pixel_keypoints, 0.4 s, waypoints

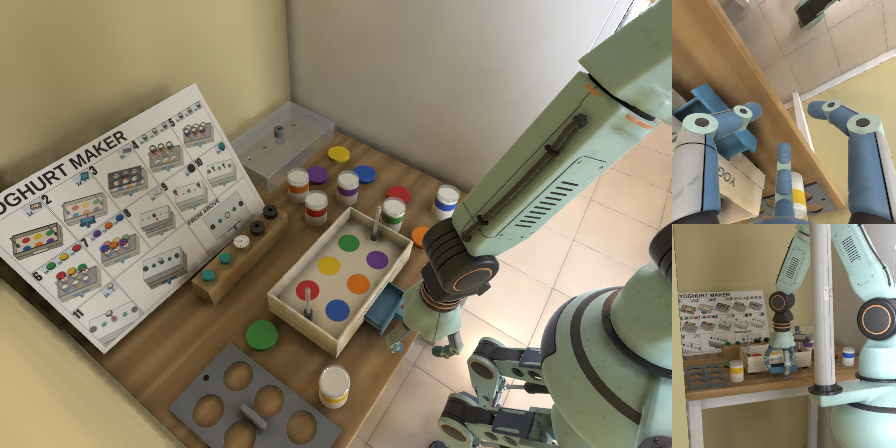R 141 196 700, -5 63 78, -9 77 -63, 57, tips 0 -36 146, 32 18 147, -32 18 147. Base. Camera 1527, 4 -63 -78

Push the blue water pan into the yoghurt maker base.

R579604525565627519565684524t500500500i500500500m500500500 B500500500
